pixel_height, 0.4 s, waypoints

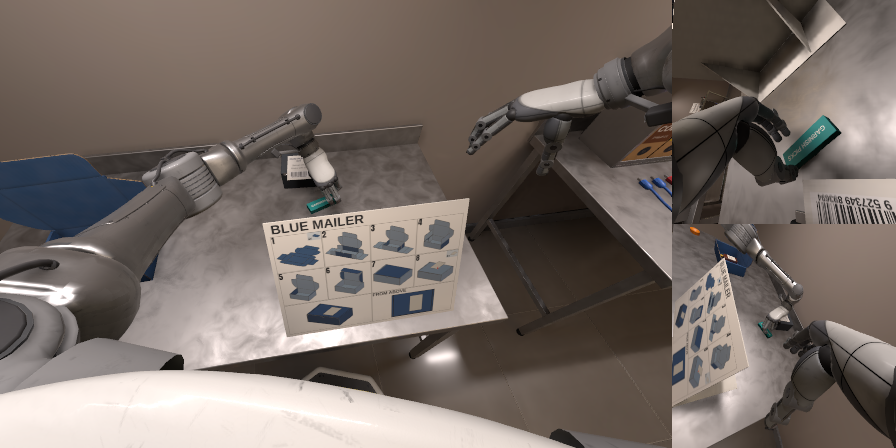R 316 327 381, 0 100 0, -82 0 57, 104, tips 9 -10 133, 25 113 135, 6 113 135, -11 113 131. L -24 630 569, 25 95 17, -49 -3 87, 47, tips 13 -19 134, 26 -83 135, 7 -83 135, -11 -44 72. Base. Camera 676, 0 82 58, 100 0 0

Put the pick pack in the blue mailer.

R507158350t500500500i500501500m500501500r499499501 L328198017501500500499t500500500i500501500m500500500r500500500 B500500500
